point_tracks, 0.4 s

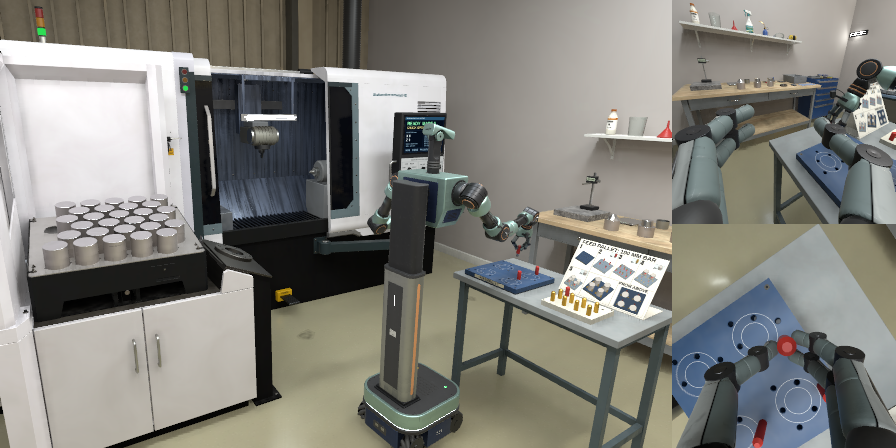R 1065 136 2618, -2 80 60, 100 2 1, 10, tips 0 -14 145, 12 16 147, -12 11 146. L 760 -84 2772, 100 1 1, 1 26 -97, 66, tips 0 42 145, 12 -41 147, -12 -41 147. Base. Camera 926, 2 -97 -25
0: (523.7, 230.0, 2.547)
1: (515.5, 246.3, 2.618)
2: (520.7, 246.4, 2.619)
3: (0.000, -0.014, 0.145)
4: (0.012, 0.016, 0.147)
5: (-0.012, 0.011, 0.146)
10: (439.0, 209.1, 2.770)
11: (460.4, 211.0, 2.731)
12: (456.5, 207.7, 2.814)
13: (0.000, 0.042, 0.145)
14: (0.012, -0.041, 0.147)
15: (-0.012, -0.041, 0.147)
base: (0.000, 0.000, 0.000)

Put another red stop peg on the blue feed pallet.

0: (516.9, 235.2, 2.601)
1: (510.0, 251.1, 2.672)
2: (513.3, 251.1, 2.672)
3: (0.000, -0.006, 0.142)
4: (0.012, 0.009, 0.144)
5: (-0.012, 0.007, 0.145)
10: (438.9, 209.1, 2.771)
11: (460.3, 210.9, 2.730)
12: (456.4, 207.7, 2.814)
13: (0.000, 0.043, 0.145)
14: (0.012, -0.041, 0.146)
15: (-0.012, -0.041, 0.146)
